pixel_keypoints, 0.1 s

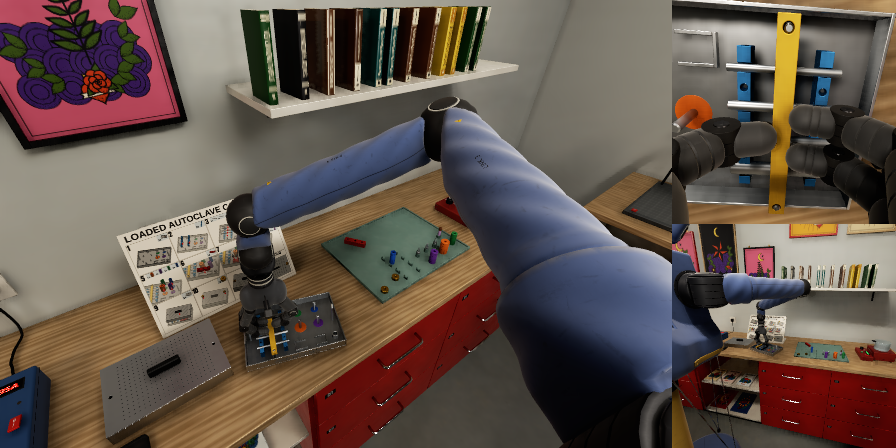R -178 277 828, -1 82 58, -96 16 -24, 7, tips 0 -17 159, 15 13 160, -15 12 160. Base. Camera 754, 0 -81 -59

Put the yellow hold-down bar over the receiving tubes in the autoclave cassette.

R428609503437652501430655504t500508495i500493496m500493497 B500500500
